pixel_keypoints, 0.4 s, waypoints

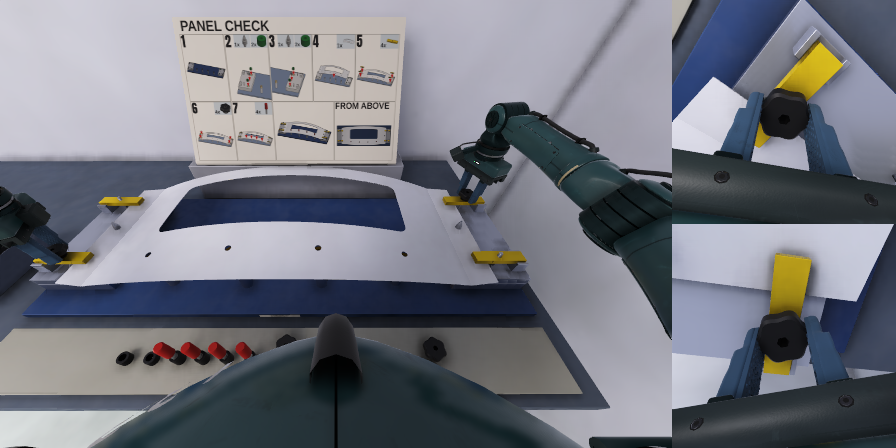R 372 -84 636, 2 69 72, -35 -67 65, 35. L -619 61 495, 0 70 72, -46 -64 62, 35. Base. Head 0 46. Camera 493, 0 -70 -72

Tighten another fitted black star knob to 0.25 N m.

R648399498628459517628453478 L160481498231529493206551507 B500500500
